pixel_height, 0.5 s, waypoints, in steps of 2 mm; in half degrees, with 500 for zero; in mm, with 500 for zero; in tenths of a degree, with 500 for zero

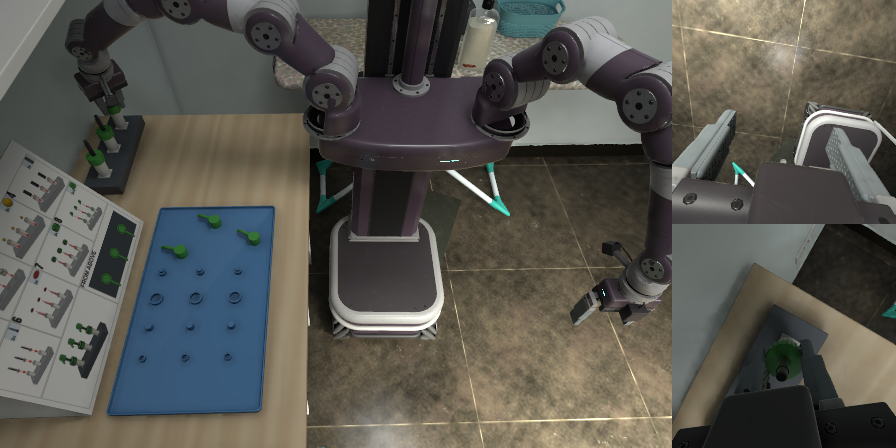R -562 731 898, -21 95 25, 75 -1 66, 34. L 556 855 385, 0 100 0, -100 0 1, 94. Base. Camera 1633, 0 81 59, 100 -1 0

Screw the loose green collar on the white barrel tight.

R110104450500537501513 L600315389500500500500 B500500500
